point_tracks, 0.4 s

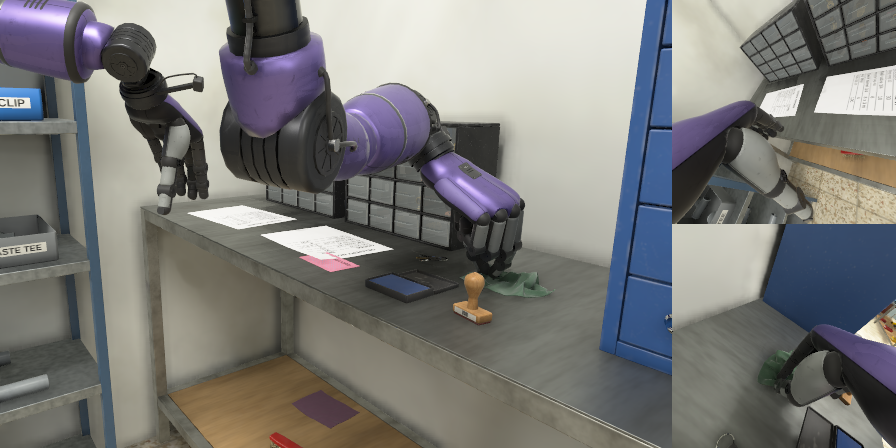R 301 87 1024, 10 93 34, 75 15 -65, 0, tips 28 75 215, 29 96 217, 11 79 110, -17 75 98, -39 73 89. L -349 -62 1175, -1 98 22, -11 21 -97, 168, tips 26 19 216, 37 -182 218, 7 -183 219, -22 -184 213, -49 -181 180. Camera 1207, 1 -98 -22
0: (485.8, 210.1, 0.983)
1: (481.4, 265.8, 1.030)
2: (490.8, 267.9, 1.017)
3: (0.028, 0.075, 0.215)
4: (0.029, 0.096, 0.217)
5: (0.011, 0.079, 0.110)
6: (-0.017, 0.075, 0.098)
7: (-0.039, 0.073, 0.089)
10: (179.6, 142.9, 1.149)
11: (164.5, 203.1, 1.083)
12: (197.7, 189.6, 1.266)
13: (0.026, 0.019, 0.216)
14: (0.037, -0.182, 0.218)
15: (0.007, -0.183, 0.219)
16: (-0.022, -0.184, 0.213)
17: (-0.049, -0.181, 0.180)

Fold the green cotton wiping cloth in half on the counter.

0: (486.2, 205.5, 0.980)
1: (481.9, 261.6, 1.028)
2: (491.3, 263.6, 1.015)
3: (0.028, 0.082, 0.213)
4: (0.030, 0.088, 0.215)
5: (0.011, 0.079, 0.109)
6: (-0.018, 0.076, 0.097)
7: (-0.038, 0.074, 0.089)
10: (179.6, 142.9, 1.149)
11: (164.5, 203.2, 1.084)
12: (197.7, 189.6, 1.266)
